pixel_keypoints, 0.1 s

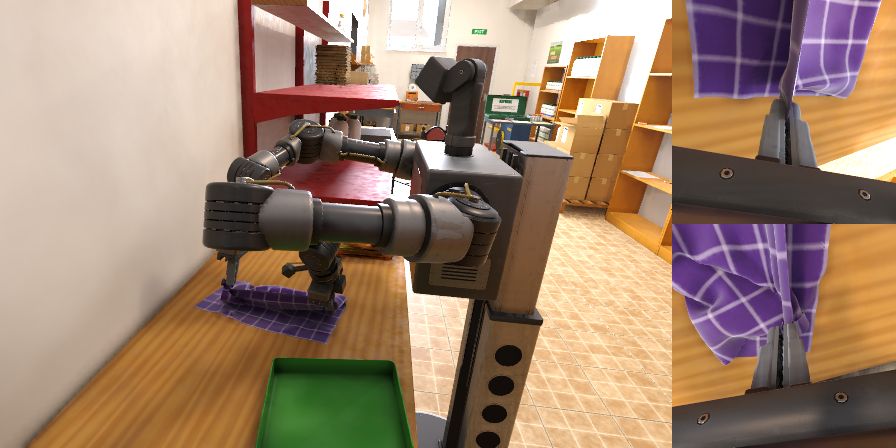R -278 147 1066, -19 94 30, -17 27 -95, 2. L -15 200 999, 9 71 70, 32 -68 66, 2. Base. Camera 1414, 4 -93 -36

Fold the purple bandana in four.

R397531490394592486391596493 L486587489493623492490638487 B500500500
